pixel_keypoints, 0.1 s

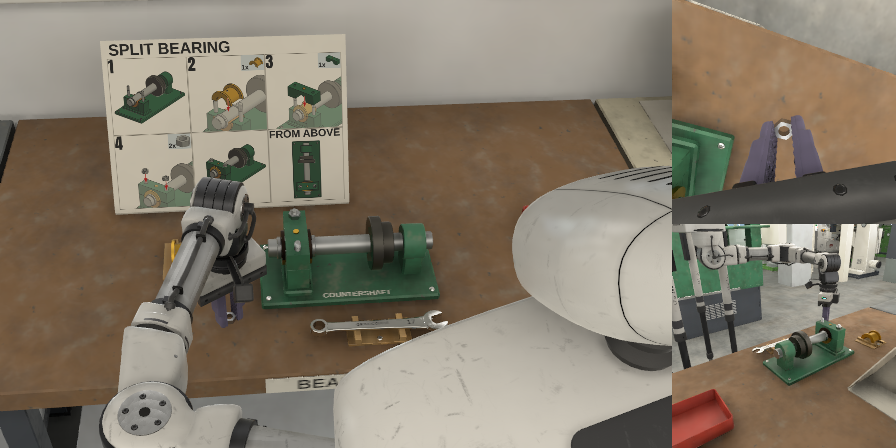R -161 136 1273, -3 73 68, -80 39 -45, 16. Camera 1908, 3 -73 -68

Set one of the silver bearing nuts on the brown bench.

R384571511395647507384657513
